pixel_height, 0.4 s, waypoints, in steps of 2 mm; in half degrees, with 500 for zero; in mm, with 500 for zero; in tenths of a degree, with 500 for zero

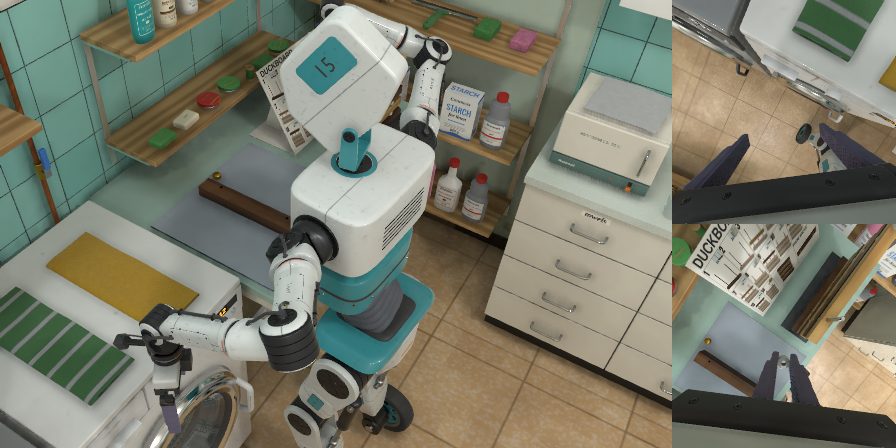R 32 1117 1677, 1 100 8, 100 0 -7, 20. L -277 1307 771, 0 100 -1, -9 1 100, 128. Base. Camera 2254, 3 71 71, 100 -5 0

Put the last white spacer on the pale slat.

R358062586501494500480 L176397473 B500500500
